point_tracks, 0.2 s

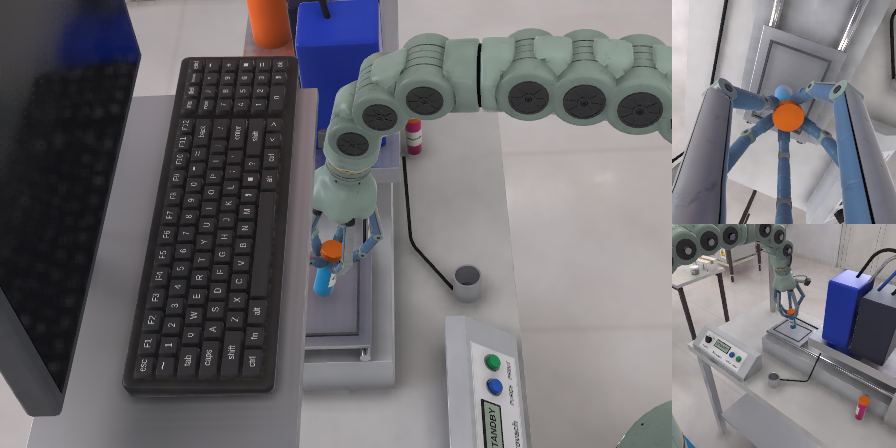R -9 49 1497, -12 62 78, 78 54 -31, 21, tips 0 -19 190, 23 -7 193, 11 15 190, -8 10 190, -12 -4 189. Camera 1381, -9 -64 -76
0: (339.1, 205.2, 1.403)
1: (317.9, 249.2, 1.503)
2: (339.9, 264.8, 1.490)
3: (0.000, -0.019, 0.190)
4: (0.023, -0.007, 0.193)
5: (0.011, 0.015, 0.190)
6: (-0.008, 0.010, 0.190)
7: (-0.012, -0.004, 0.189)

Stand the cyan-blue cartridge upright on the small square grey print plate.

0: (339.8, 207.9, 1.405)
1: (328.3, 254.2, 1.504)
2: (342.4, 263.5, 1.495)
3: (0.001, 0.001, 0.182)
4: (-0.011, 0.003, 0.177)
5: (0.002, -0.010, 0.180)
6: (0.004, 0.001, 0.184)
7: (0.003, -0.005, 0.183)
